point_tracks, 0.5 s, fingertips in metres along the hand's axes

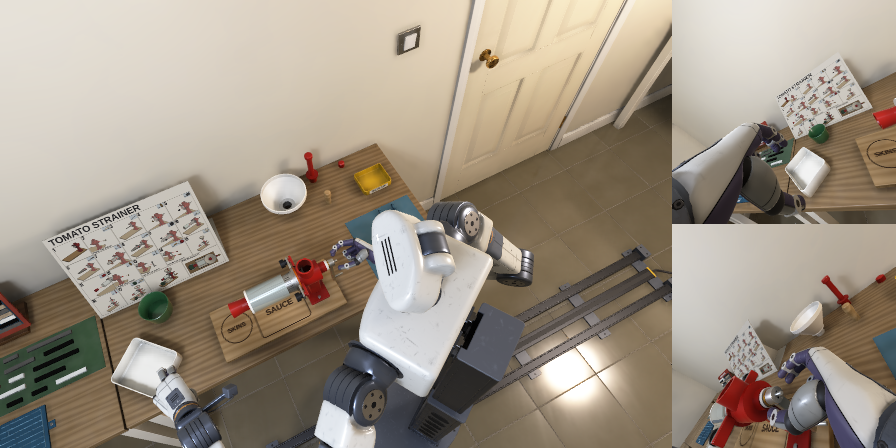R 7 114 1456, -89 44 -9, -41 -74 53, 43, tips 15 17 125, 24 76 125, 6 76 126, -10 41 66, -21 40 59. L -386 405 1130, -20 25 95, 70 72 -4, 73, tips 15 -3 125, 24 -91 126, 6 -91 125, -10 -40 66, -22 -39 59. Base. Camera 2270, -7 -50 -86
0: (370.0, 241.9, 1.467)
1: (341.2, 266.0, 1.439)
2: (333.0, 250.7, 1.473)
3 thumb: (0.015, 0.017, 0.125)
4 index: (0.024, 0.076, 0.125)
5 middle: (0.006, 0.076, 0.126)
6 ring: (-0.010, 0.041, 0.066)
7 little: (-0.021, 0.040, 0.059)
10: (174.9, 388.9, 1.016)
11: (194.0, 397.9, 1.128)
12: (168.8, 370.8, 1.132)
13 thumb: (0.015, -0.003, 0.125)
14 index: (0.024, -0.091, 0.126)
15 middle: (0.006, -0.091, 0.125)
16 ring: (-0.010, -0.040, 0.066)
17 little: (-0.022, -0.039, 0.059)
base: (0.000, 0.000, 0.000)

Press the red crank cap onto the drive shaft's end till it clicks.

0: (372.7, 213.9, 1.427)
1: (347.8, 243.8, 1.440)
2: (340.6, 229.6, 1.478)
3 thumb: (0.015, 0.018, 0.125)
6 ring: (-0.010, 0.040, 0.066)
7 little: (-0.021, 0.039, 0.060)
10: (175.2, 388.7, 1.016)
11: (194.2, 397.8, 1.128)
12: (169.0, 370.6, 1.132)
15 middle: (0.006, -0.091, 0.126)
16 ring: (-0.010, -0.040, 0.065)
17 little: (-0.021, -0.040, 0.060)
